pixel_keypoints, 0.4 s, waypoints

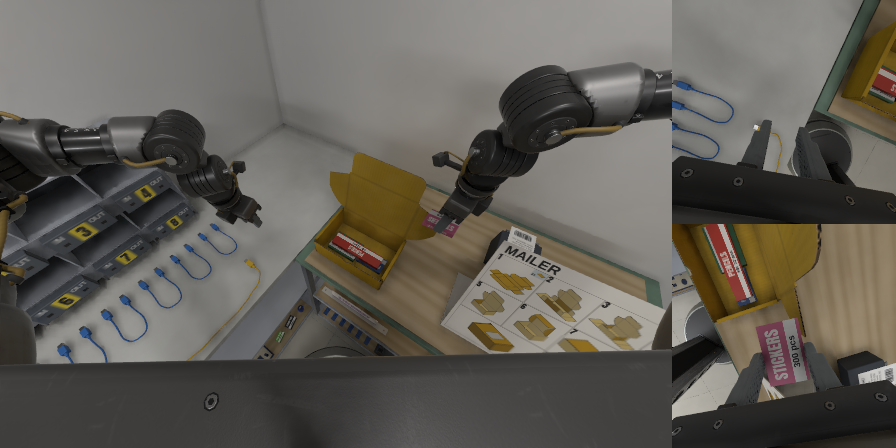R 265 -10 545, -2 50 87, 64 -66 39, 49. L -236 -10 628, 9 40 91, 91 33 -23, 32. Base. Head -1 54. Camera 711, 0 -58 -81

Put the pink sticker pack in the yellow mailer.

R593462522566519515577493516 L393462500 B500500500
